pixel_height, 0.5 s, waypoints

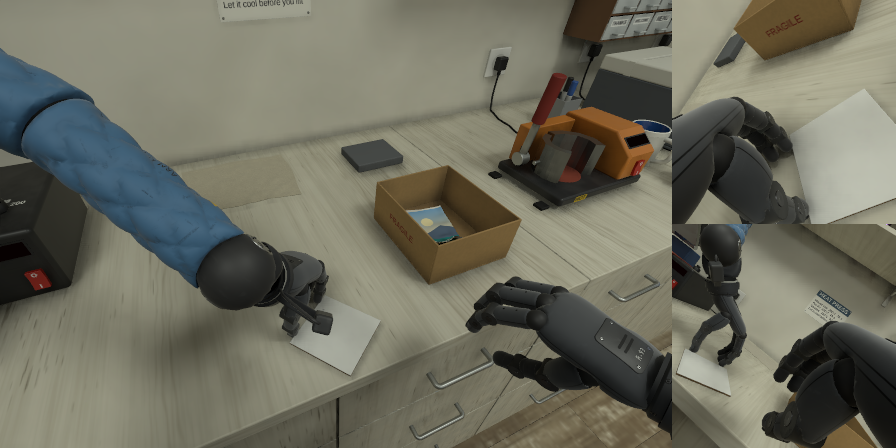R 179 350 220, -42 77 48, -50 -64 58, 32, tips 17 23 124, 26 71 125, 6 71 124, -15 71 121. L -51 437 326, -5 100 3, -35 2 -94, 50, tips 15 -14 124, 27 -80 125, 6 -80 125, -16 -80 121. Camera 454, 0 63 77, 100 0 0

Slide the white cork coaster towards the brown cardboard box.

R494338104500500500501t500500500i500500500r500500500 L341321017500533499499t502500499i500500500m500500500r500500500
